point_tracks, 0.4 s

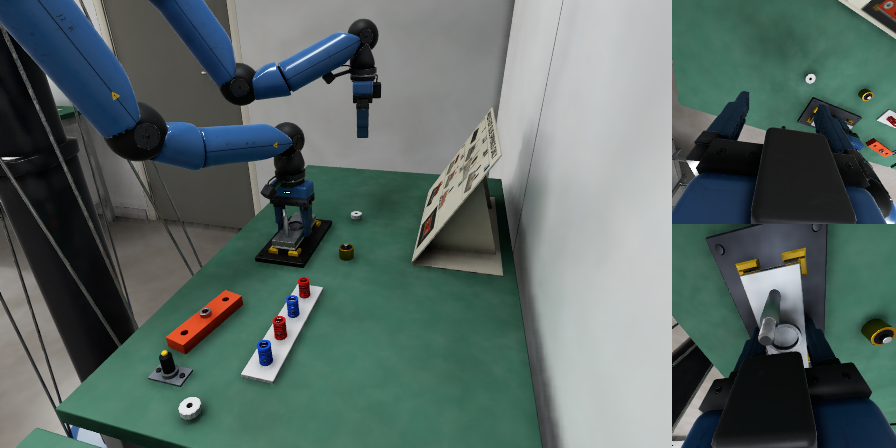R -101 12 1012, 3 89 46, 96 11 -26, 56. L 72 -256 1099, 3 89 46, -7 46 -88, 94. Base. Camera 512, -3 -89 -46
0: (290.1, 182.3, 0.956)
1: (279.6, 226.1, 1.022)
2: (308.4, 229.6, 1.002)
10: (361.9, 79.6, 1.044)
11: (361.6, 132.5, 1.049)
12: (362.1, 121.5, 1.150)
base: (0.000, 0.000, 0.000)

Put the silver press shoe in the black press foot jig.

0: (290.1, 185.5, 0.961)
1: (281.5, 229.2, 1.025)
2: (306.5, 232.3, 1.008)
10: (361.8, 79.5, 1.044)
11: (361.5, 132.4, 1.049)
12: (362.0, 121.5, 1.149)
